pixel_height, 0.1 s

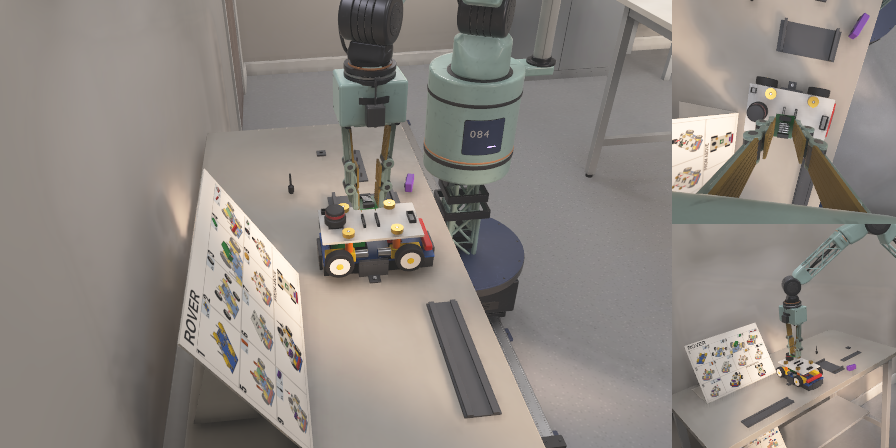R 44 633 987, -2 100 -2, 99 2 16, 35. Base. Camera 798, -2 58 81, 100 3 0

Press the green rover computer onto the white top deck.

R370200142503506498488 B500500500
